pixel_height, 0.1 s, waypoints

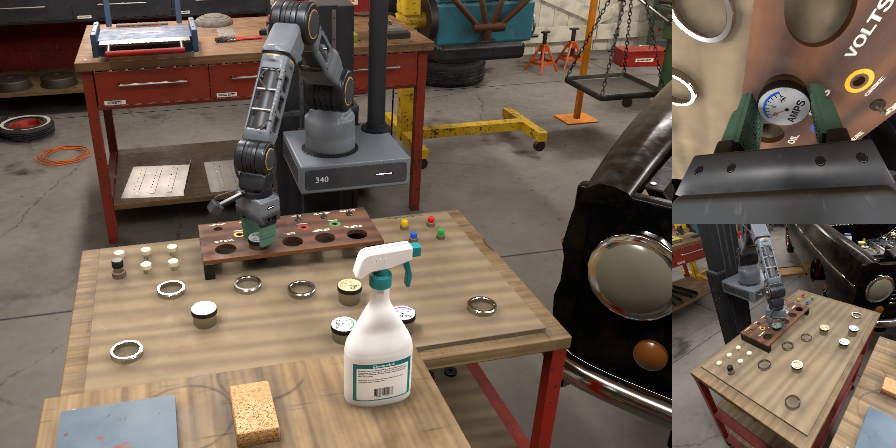R -176 757 1444, 0 100 0, -67 0 74, 51. Base. Camera 845, 0 45 89, 100 0 0

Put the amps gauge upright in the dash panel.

R258237081499499501487 B500500500
